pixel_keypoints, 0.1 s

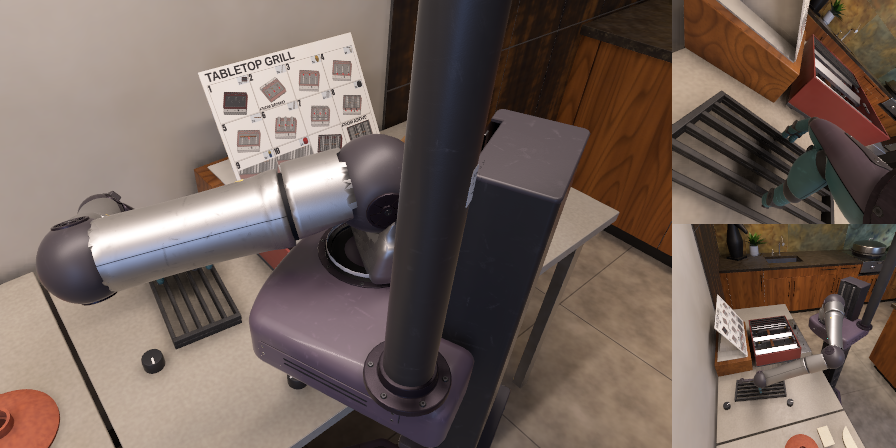R -325 98 1108, 1 77 64, 87 -32 37, 88, tips 15 -5 125, 23 98 125, 6 98 125, -10 41 66, -22 39 60. Base. Camera 833, 1 -77 -64

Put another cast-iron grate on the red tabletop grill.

R337510507323588506374559508t500500500i500500500m500500500r500500500l500500500
